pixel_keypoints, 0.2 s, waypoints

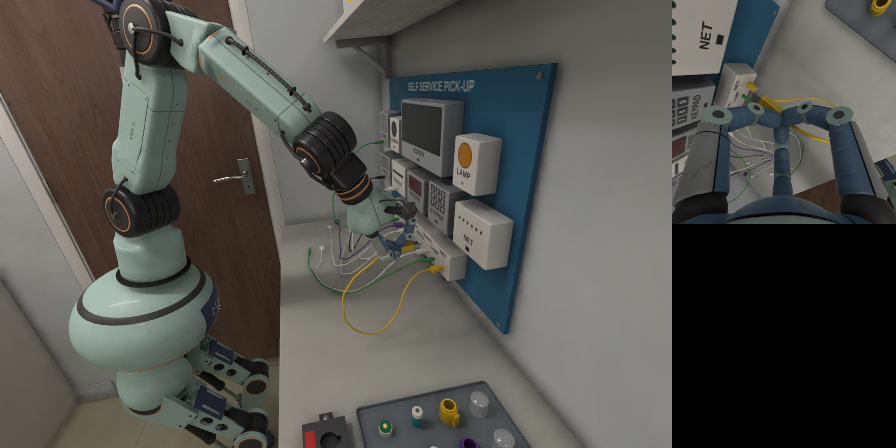R 117 50 594, 53 68 50, -81 58 7, 3, tips 0 -12 130, 8 1 134, -8 1 134. Base. Camera 539, -9 -90 -42

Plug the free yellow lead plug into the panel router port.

R556477509589537503582544504t500500500i491498495m509499495 B500500500
